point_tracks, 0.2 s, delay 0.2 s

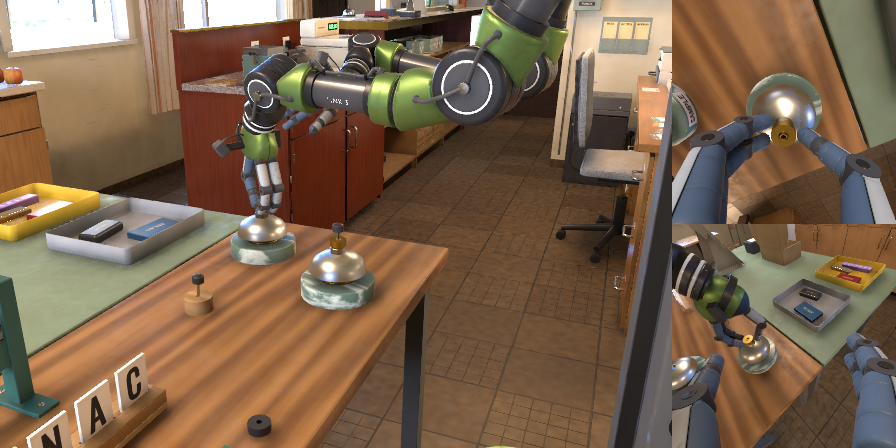R -71 -199 1263, -73 65 -20, -45 -24 86, 126, tips 0 -75 146, 12 74 147, -12 74 147. L -137 -37 1161, 1 94 34, -53 -29 80, 27, tips 0 23 145, 12 -21 146, -12 -22 146. Camera 465, 0 -94 -35
0: (343.5, 85.3, 1.286)
1: (314.8, 126.6, 1.200)
2: (285.3, 118.6, 1.325)
3: (0.000, -0.075, 0.146)
4: (0.012, 0.074, 0.147)
5: (-0.012, 0.074, 0.147)
10: (256.7, 137.9, 1.120)
11: (254.3, 199.6, 1.180)
12: (265.5, 206.3, 1.142)
13: (0.000, 0.023, 0.145)
14: (0.012, -0.021, 0.146)
15: (-0.012, -0.022, 0.146)

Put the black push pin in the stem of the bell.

0: (343.6, 85.3, 1.286)
1: (314.9, 126.5, 1.200)
2: (285.4, 118.5, 1.325)
10: (257.1, 137.0, 1.120)
11: (251.6, 198.4, 1.181)
12: (268.0, 205.5, 1.143)
13: (0.000, 0.025, 0.145)
14: (0.012, -0.024, 0.146)
15: (-0.012, -0.024, 0.147)
